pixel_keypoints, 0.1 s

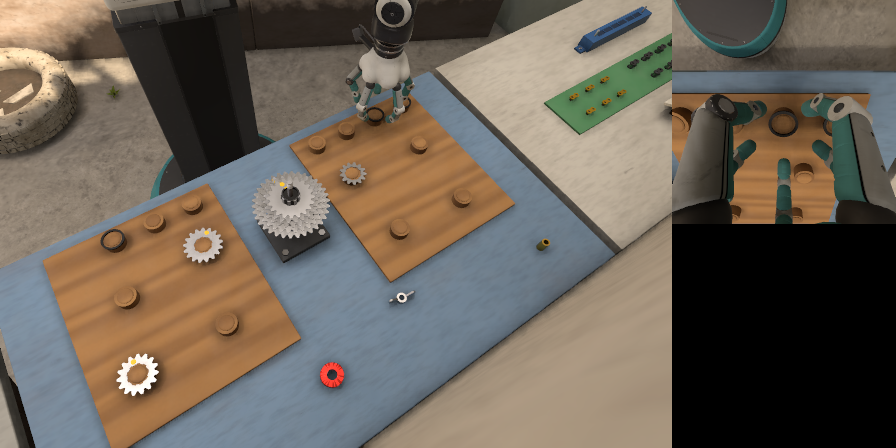R 95 -273 965, -5 47 88, 93 34 -13, 76, tips 0 -46 146, 44 -14 147, 27 37 146, -27 37 146, -43 -14 147. Base. Camera 770, 5 -47 -88

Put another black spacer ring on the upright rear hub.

R546266517522319514556336516t500507500i493502500m496494500r504495500l507502500 B500500500
